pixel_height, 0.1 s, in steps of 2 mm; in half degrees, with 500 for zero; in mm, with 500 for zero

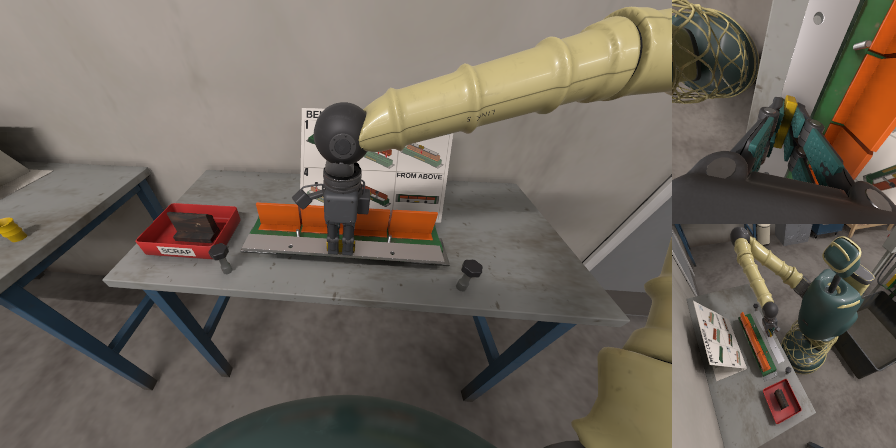R 10 376 361, 0 100 0, 9 0 100, 12. Camera 1286, 0 66 75, 100 0 0

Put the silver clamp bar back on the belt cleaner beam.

R341235458500500500488
